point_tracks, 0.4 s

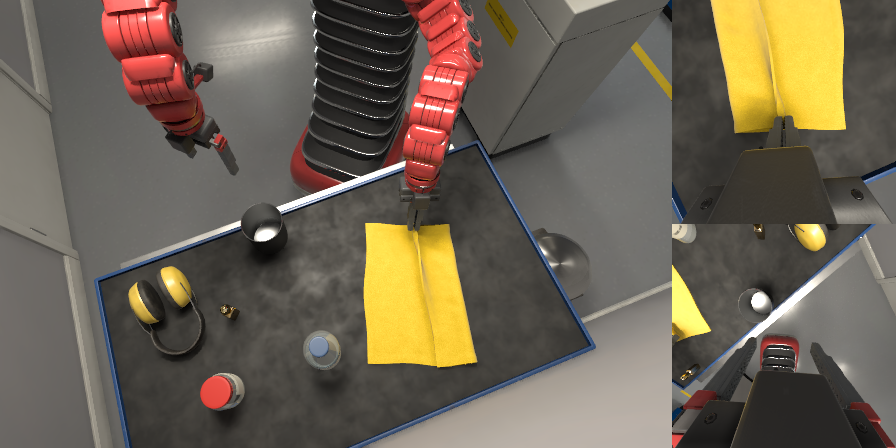R -231 -119 809, 3 33 94, -91 -38 17, 80. L 178 2 996, 3 64 77, -100 2 3, 3. Camera 996, -3 -34 -94
0: (188.2, 123.5, 0.696)
1: (234.4, 168.5, 0.801)
2: (187.8, 149.6, 0.817)
10: (418.6, 187.0, 0.904)
11: (407.6, 224.0, 0.996)
12: (417.8, 223.8, 0.996)

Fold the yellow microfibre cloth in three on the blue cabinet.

0: (188.5, 123.4, 0.696)
1: (234.7, 168.6, 0.800)
2: (188.1, 149.7, 0.817)
10: (424.8, 181.0, 0.922)
11: (413.6, 217.6, 1.015)
12: (422.3, 217.5, 1.015)
